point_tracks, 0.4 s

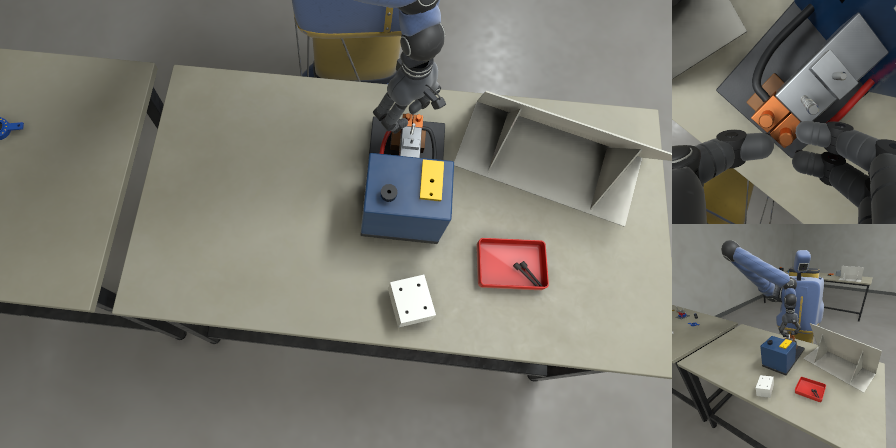R 158 -245 1207, 1 33 94, -82 55 -18, 18, tips 0 -21 159, 15 20 160, -15 19 160. Base. Camera 1192, -1 -32 -95
0: (411.7, 83.8, 1.094)
1: (411.7, 110.1, 1.211)
2: (398.3, 118.7, 1.204)
3: (0.000, -0.021, 0.159)
4: (0.015, 0.020, 0.160)
5: (-0.015, 0.019, 0.160)
base: (0.000, 0.000, 0.000)

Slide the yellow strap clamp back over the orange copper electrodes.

0: (412.5, 80.2, 1.082)
1: (413.3, 106.6, 1.199)
2: (398.1, 116.3, 1.191)
3: (0.000, -0.025, 0.159)
4: (0.015, 0.023, 0.160)
5: (-0.015, 0.023, 0.160)
